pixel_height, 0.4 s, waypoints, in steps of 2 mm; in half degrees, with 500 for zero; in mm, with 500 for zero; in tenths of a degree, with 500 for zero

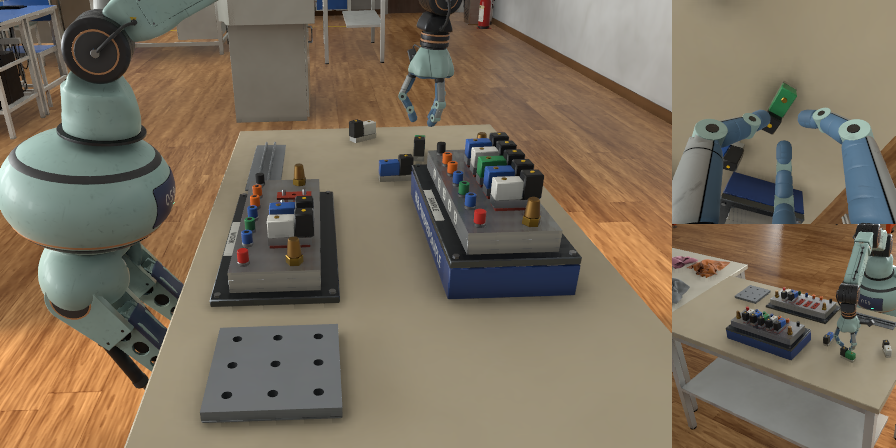R 189 383 1302, -7 100 0, 99 7 -16, 34, tips 0 -25 147, 22 13 146, -22 13 146. Base. Camera 1294, -1 44 90, 100 2 0

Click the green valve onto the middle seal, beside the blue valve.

R425120450501501499499t500500500i500500500m500500500 B500500500
